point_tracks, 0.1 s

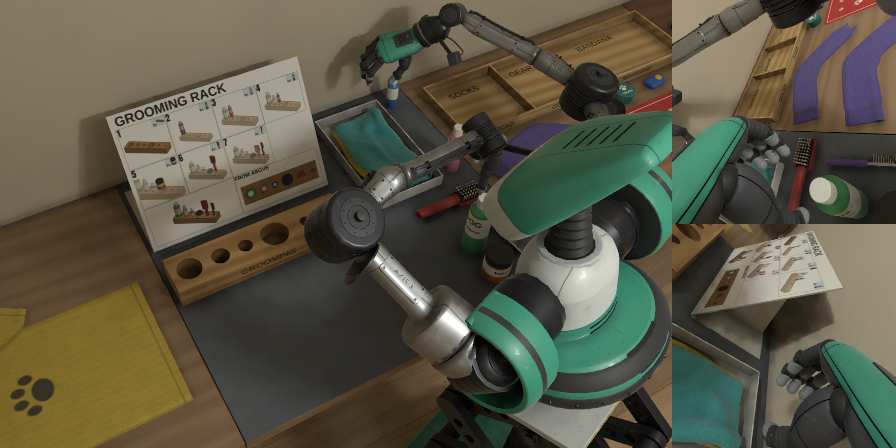R 103 -332 1713, -28 50 82, -93 7 -35, 40, tips 15 20 124, 21 74 125, 4 74 125, -13 74 122, -28 76 109. L 294 -96 1462, -3 63 77, -36 72 -60, 57, tips 15 -10 124, 21 -83 125, 4 -83 126, -13 -83 122, -27 -86 110. Base. Camera 1272, 3 -63 -77
0: (397.9, 42.2, 1.614)
1: (391.6, 78.6, 1.723)
2: (368.0, 78.5, 1.702)
3: (0.015, 0.020, 0.124)
4: (0.021, 0.074, 0.125)
5: (0.004, 0.074, 0.125)
6: (-0.013, 0.074, 0.122)
7: (-0.028, 0.076, 0.109)
10: (497.0, 129.8, 1.369)
11: (479.9, 187.9, 1.439)
12: (489.3, 161.1, 1.485)
13: (0.015, -0.010, 0.124)
14: (0.021, -0.083, 0.125)
15: (0.004, -0.083, 0.126)
16: (-0.013, -0.083, 0.122)
17: (-0.027, -0.086, 0.110)
base: (0.000, 0.000, 0.000)

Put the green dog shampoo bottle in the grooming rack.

0: (397.9, 42.5, 1.615)
1: (391.6, 78.8, 1.724)
2: (368.0, 78.8, 1.703)
7: (-0.028, 0.077, 0.109)
10: (499.9, 143.6, 1.380)
11: (483.1, 200.9, 1.449)
12: (492.1, 173.9, 1.496)
